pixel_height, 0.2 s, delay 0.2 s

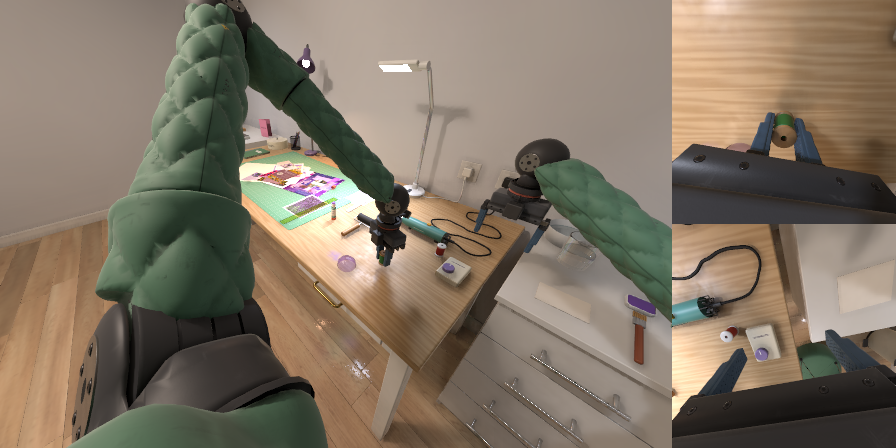R 443 368 479, 0 100 0, 66 0 -75, 110. L 146 486 523, 0 100 0, 45 0 -89, 26. Camera 523, 0 56 83, 100 1 0

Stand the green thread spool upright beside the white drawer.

R501236155 L384248078500500500474
